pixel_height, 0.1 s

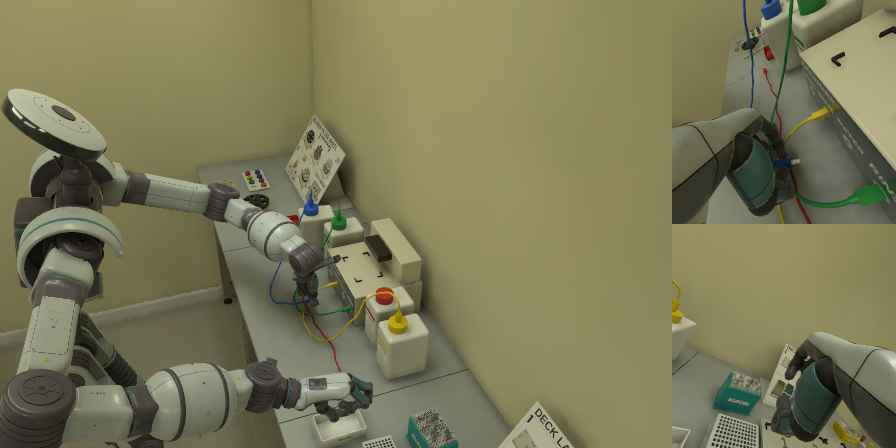R 45 1151 909, 54 84 3, 84 -54 6, 16, tips 24 33 133, 26 84 135, 8 54 93. L -85 1339 1497, 16 97 -18, 42 -23 -88, 1, tips 24 -42 132, 31 -72 135, 9 -56 78. Base. Camera 1394, 0 56 83, 100 0 0

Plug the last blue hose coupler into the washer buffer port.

R355410243500500500499t500500500i499500500m500499500 L320301050500494501499t505482491i499517491m500500500 B500500500
